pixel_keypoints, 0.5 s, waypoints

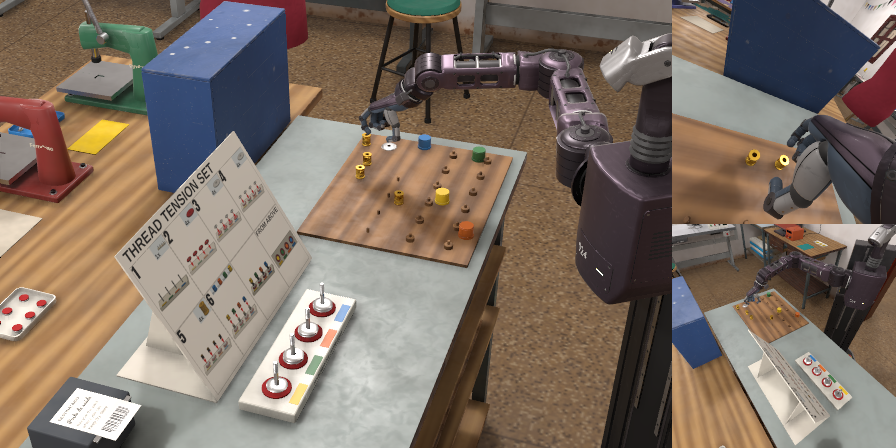R 93 -186 2087, -12 90 42, -76 -35 54, 29, tips 13 11 91, 13 68 91, 6 37 62, -8 34 55, -18 33 50. Base. Camera 1127, -2 -82 -57

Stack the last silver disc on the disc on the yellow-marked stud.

R560276549561356548543344550t500499500i499500500m500500500r500500500l500499500 B500500500
